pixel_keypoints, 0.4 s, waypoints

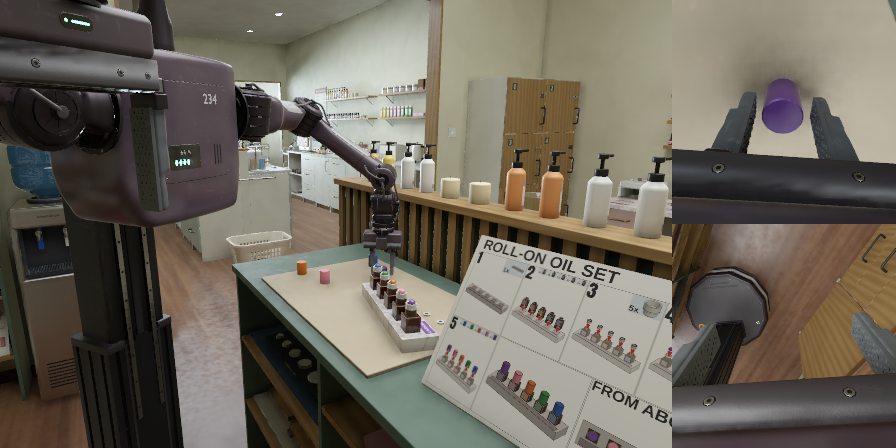R -164 -10 273, 1 97 23, -43 21 -88, 110. L 140 140 1312, 1 97 23, 98 4 -19, 45. Base. Camera 478, -1 -97 -23

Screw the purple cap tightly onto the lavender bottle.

R209167500321453500128511500 L546511500556569501534567501 B500500500
